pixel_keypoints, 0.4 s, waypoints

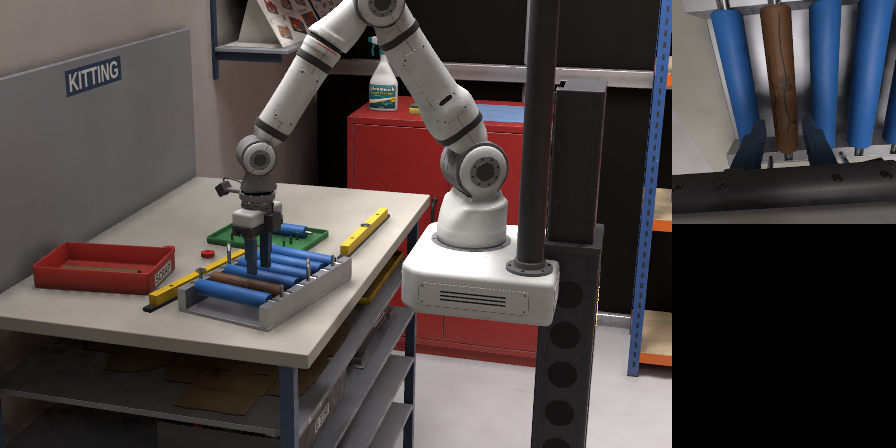R -154 81 2003, 0 95 30, 49 -26 83, 38. Base. Camera 780, 0 -95 -30

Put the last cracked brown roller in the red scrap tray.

R421506508414598508430584508 B500500500
